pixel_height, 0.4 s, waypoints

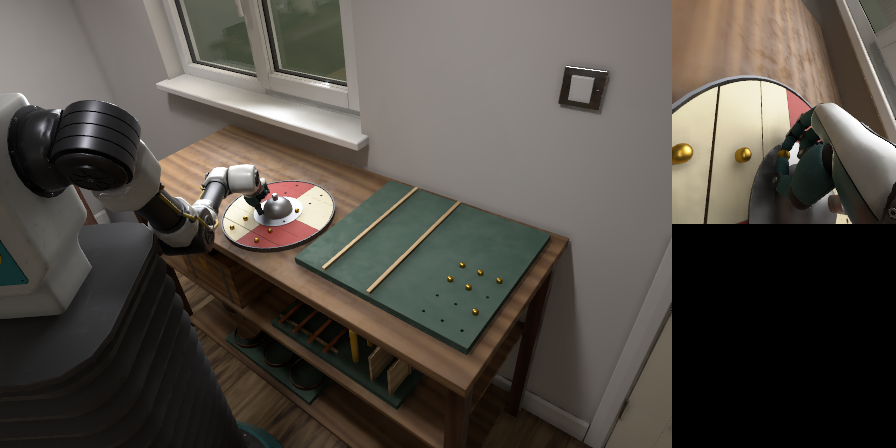R -320 800 1157, 20 97 14, -34 -6 94, 3, tips 18 34 106, 18 58 108, 7 45 63, -10 43 56, -22 42 51. Base. Camera 814, -6 60 79, 99 11 0

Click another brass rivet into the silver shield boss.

R260208017499500500497t501507497i501493496m500500500r500500500l500500500 B500500500
